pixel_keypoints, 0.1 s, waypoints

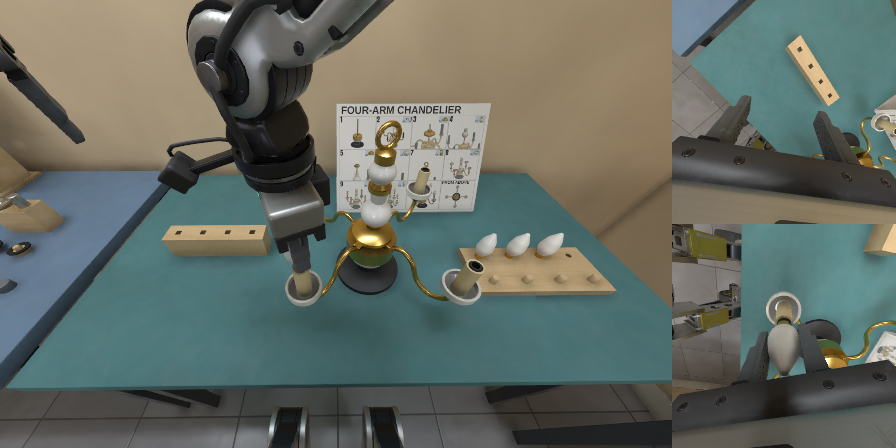R -52 36 301, 1 69 72, -40 -66 64, 33. L -354 -91 256, -8 53 84, 77 -50 40, 76. Base. Head 0 46. Camera 477, 0 -70 -72

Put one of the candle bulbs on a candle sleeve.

R444424500470565491451515508 L085161503242356501138402503 B500500500 E501499
